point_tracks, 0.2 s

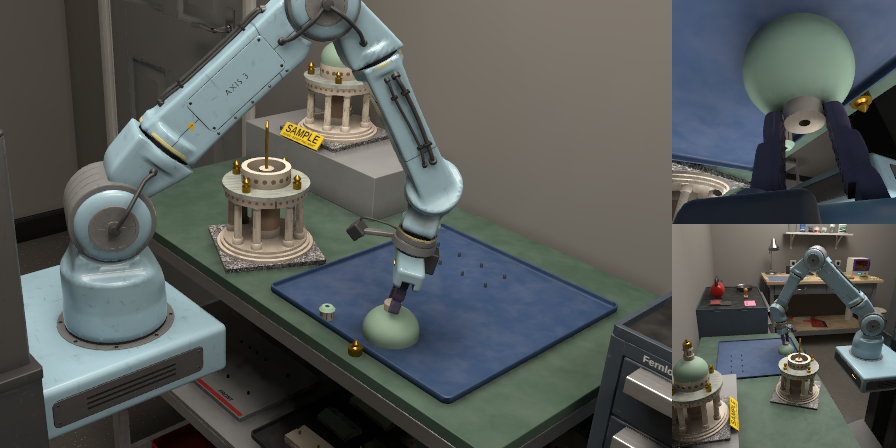R 95 114 1354, -26 87 42, -7 41 -91, 27. Camera 729, 5 -91 -42
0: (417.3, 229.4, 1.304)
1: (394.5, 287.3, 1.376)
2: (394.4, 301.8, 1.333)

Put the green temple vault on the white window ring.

0: (416.1, 213.5, 1.297)
1: (393.2, 276.7, 1.356)
2: (393.1, 282.6, 1.338)
